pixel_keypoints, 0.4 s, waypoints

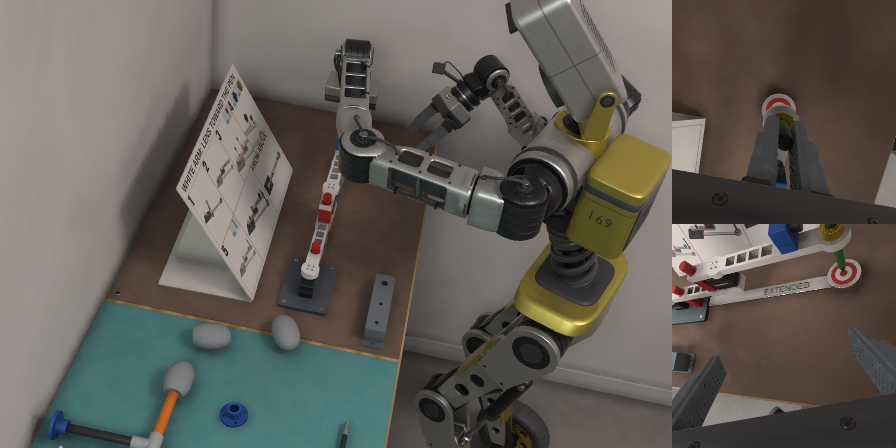R 179 -191 2014, -74 63 23, -11 -45 89, 108. L 30 -235 2049, -6 53 85, 98 21 -6, 11. Base. Camera 2219, 10 -73 -68

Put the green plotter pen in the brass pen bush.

L516290501517344501507342501 B500500500
